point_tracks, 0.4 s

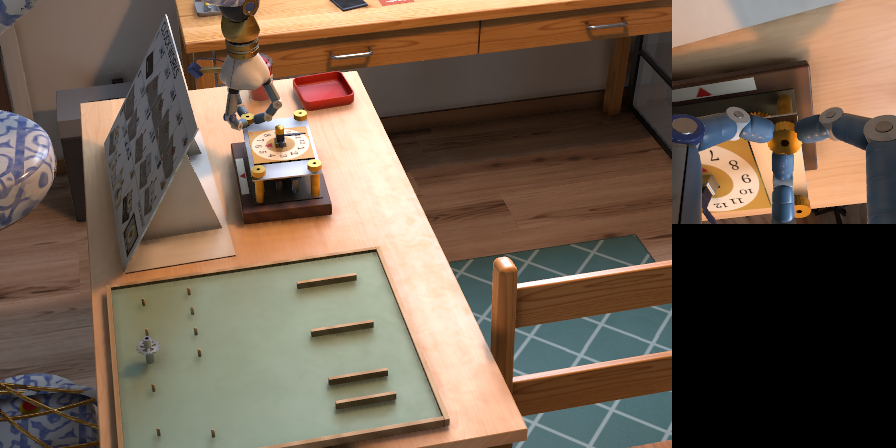R -165 -191 2109, 2 80 59, 49 -53 69, 18, tips 0 -17 131, 15 9 132, -15 8 132. Base. Camera 1183, -2 -80 -59
0: (243.0, 65.5, 2.038)
1: (242.0, 126.6, 2.096)
2: (253.1, 117.1, 2.122)
3: (0.000, -0.017, 0.131)
4: (0.015, 0.009, 0.132)
5: (-0.015, 0.008, 0.132)
base: (0.000, 0.000, 0.000)

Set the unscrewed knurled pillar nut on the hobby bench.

0: (242.1, 64.4, 2.037)
1: (248.9, 123.7, 2.100)
2: (244.1, 118.0, 2.117)
3: (0.000, -0.011, 0.127)
4: (0.005, 0.002, 0.124)
5: (-0.004, 0.003, 0.125)
